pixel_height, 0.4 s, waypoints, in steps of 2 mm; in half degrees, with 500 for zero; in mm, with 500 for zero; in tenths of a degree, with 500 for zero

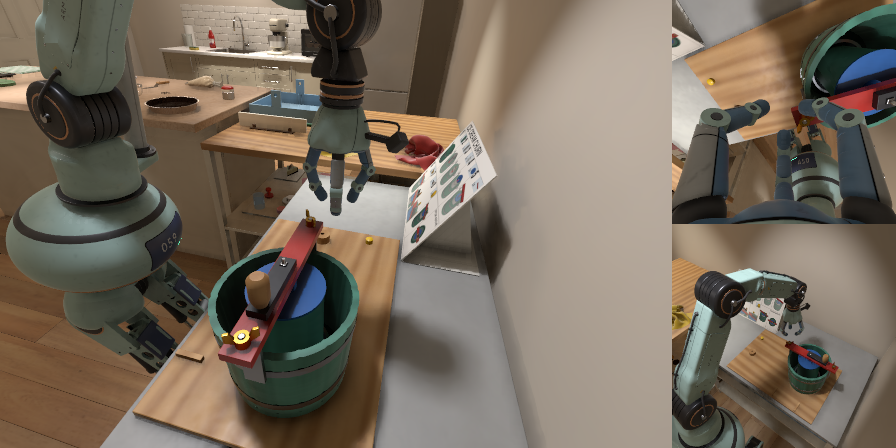R 11 247 444, 0 100 1, -89 1 -46, 39, tips 0 -27 147, 24 14 147, -24 14 146. Base. Camera 1295, 2 56 83, 100 -4 0

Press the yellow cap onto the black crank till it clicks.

R353201499501500500498t500501500i500499500m501500500 B500500500
